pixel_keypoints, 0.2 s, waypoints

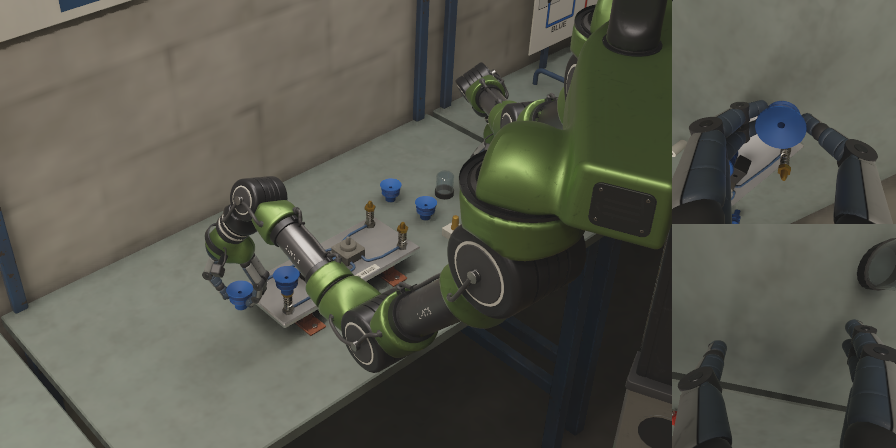R 378 -109 2206, 2 80 60, -89 -26 38, 126, tips 0 -75 146, 12 74 147, -12 74 147. L -180 130 1769, 8 81 58, -95 -11 28, 35, tips 0 25 144, 12 -26 146, -12 -27 146. Base. Camera 1284, -2 -80 -60

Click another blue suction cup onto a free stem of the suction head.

R666362500691440500632417500 L397468512397543511414550511t500484495i500514497m500516496 B500500500
